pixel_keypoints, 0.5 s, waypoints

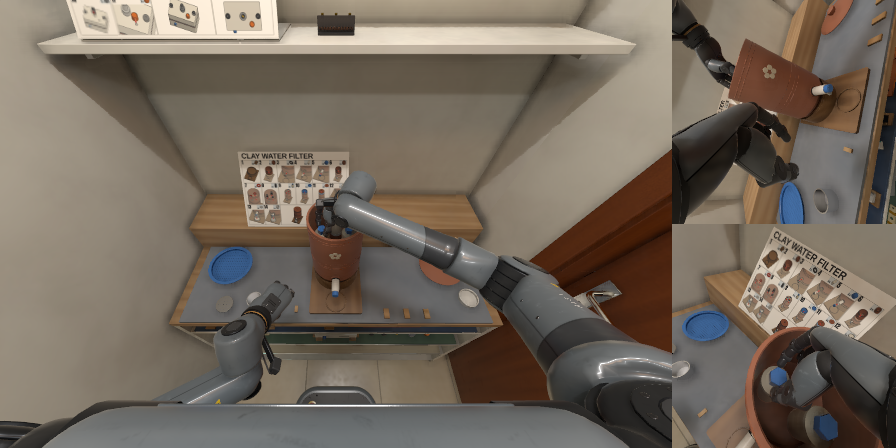R -39 11 705, -21 79 57, -33 -61 72, 16, tips 17 23 123, 25 69 124, 6 44 74, -13 41 66. L -165 218 630, -30 31 90, -58 69 -43, 20, tips 17 -21 124, 26 -72 125, 6 -44 74, -13 -40 66. Base. Head 0 50. Camera 875, 0 -64 -77

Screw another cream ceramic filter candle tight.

R491452505490509497483498502t500500500i500499500m500500500r500500500 L444614501435625497447603503t500501500i500499500m500500500r500499499 B500500500 E501500
